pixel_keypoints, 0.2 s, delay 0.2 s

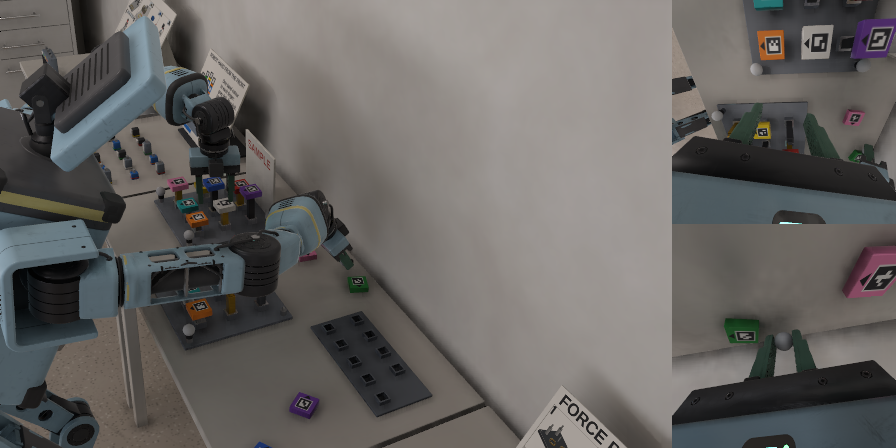R 20 86 1830, 38 58 72, -54 -49 68, 24. L -282 -64 1805, -6 84 54, 97 -7 22, 58. Base. Camera 1114, 6 -83 -55

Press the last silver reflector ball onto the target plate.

R483503490497566486491553485 L378390500
